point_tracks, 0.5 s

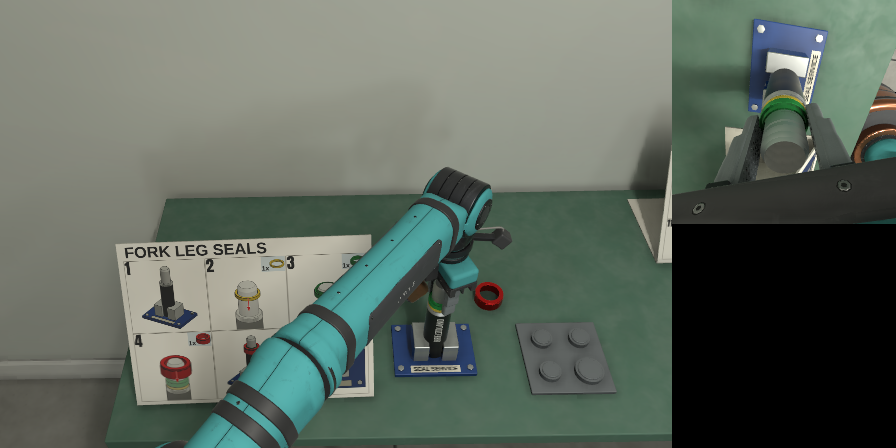R 178 123 1085, 2 69 72, 37 66 -65, 40. Base. Camera 1041, -2 -69 -72
0: (447.8, 248.7, 0.999)
1: (431.8, 282.8, 1.105)
2: (448.8, 309.0, 1.066)
base: (0.000, 0.000, 0.000)

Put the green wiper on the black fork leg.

0: (447.5, 249.2, 1.001)
1: (428.1, 278.4, 1.115)
2: (452.2, 314.9, 1.060)
